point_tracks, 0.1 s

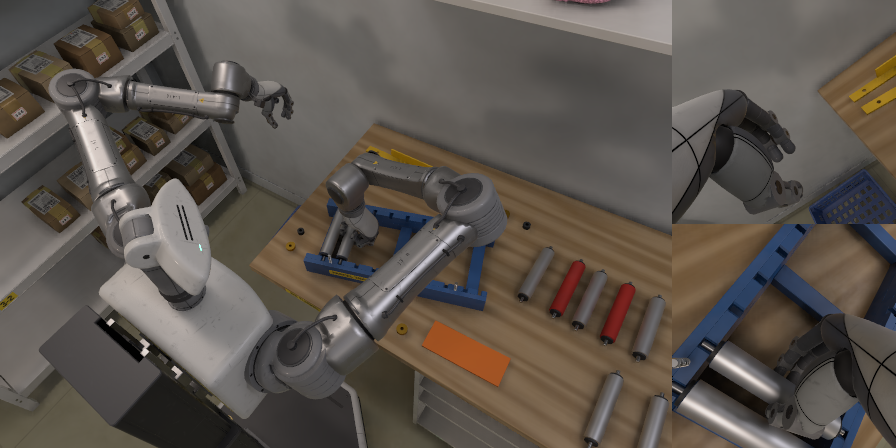R 41 30 1270, -40 40 83, 87 46 20, 26, tips 15 29 134, 26 71 136, 7 71 135, -11 44 66. L -159 -301 1336, 12 58 81, -59 69 -41, 30, tips 15 -27 134, 26 -74 135, 7 -74 135, -11 -43 71. Base. Camera 1103, -12 -58 -80
0: (370.3, 216.2, 1.170)
1: (342.8, 230.3, 1.265)
2: (357.3, 238.0, 1.274)
3: (0.015, 0.029, 0.134)
4: (0.026, 0.071, 0.136)
5: (0.007, 0.071, 0.135)
6: (-0.011, 0.044, 0.066)
10: (269.6, 83.5, 1.240)
11: (273.7, 123.2, 1.326)
12: (285.0, 112.7, 1.346)
13: (0.015, -0.027, 0.134)
14: (0.026, -0.074, 0.135)
15: (0.007, -0.074, 0.135)
16: (-0.011, -0.043, 0.071)
base: (0.000, 0.000, 0.000)

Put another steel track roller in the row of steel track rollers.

0: (370.0, 214.5, 1.163)
1: (344.7, 230.1, 1.259)
2: (354.6, 235.4, 1.266)
3: (0.017, 0.056, 0.125)
4: (0.024, 0.056, 0.131)
5: (0.006, 0.057, 0.130)
6: (-0.011, 0.045, 0.063)
10: (269.6, 83.5, 1.239)
11: (273.6, 123.3, 1.326)
12: (285.1, 112.6, 1.347)
16: (-0.011, -0.044, 0.071)
